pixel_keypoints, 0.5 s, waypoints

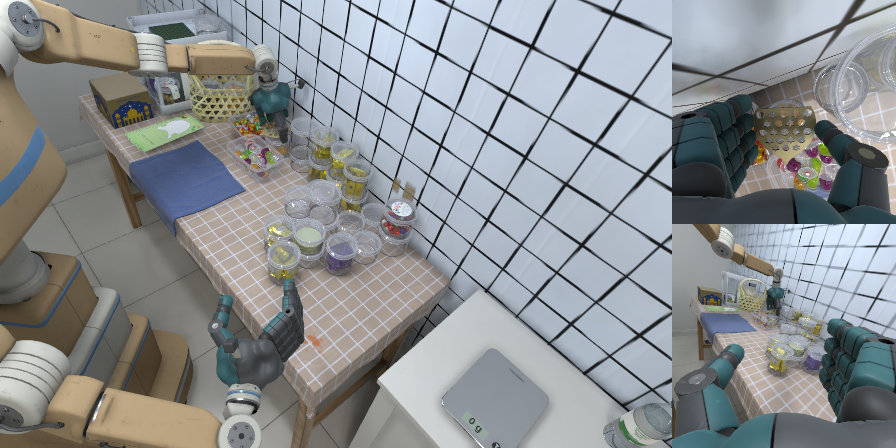R -159 166 867, 2 -73 68, 99 -7 -10, 119, tips 0 -74 180, 43 71 184, 14 71 184, -14 71 184, -43 71 184. L -205 -350 1478, 4 53 85, 37 78 -50, 89, tips 0 60 180, 43 -55 184, 14 -55 184, -14 -55 184, -43 -55 184. Camera 990, 13 -67 -73

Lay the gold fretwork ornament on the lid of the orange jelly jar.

R414699500389620500457615500t500499500i500501500m500500500r500500500l500501500 L436318509446370511438344505t500493500i500503500m500504500r500503500l500503500
